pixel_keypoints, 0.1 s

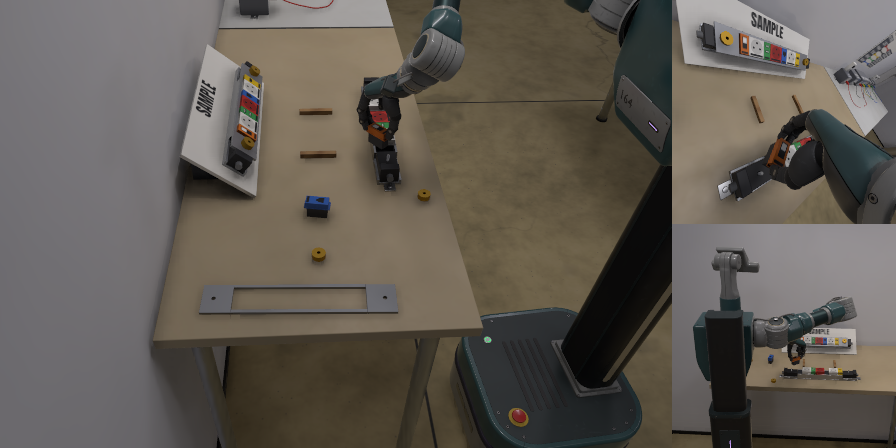R 88 -196 1115, -1 71 71, -71 -50 50, 39, tips 15 19 124, 24 73 125, 6 74 125, -10 43 56, -22 42 51. Base. Camera 744, 2 -71 -70

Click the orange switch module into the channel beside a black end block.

R550274507555356514535348500t503530491i498485496m499484495r500500500l501499501 B500500500
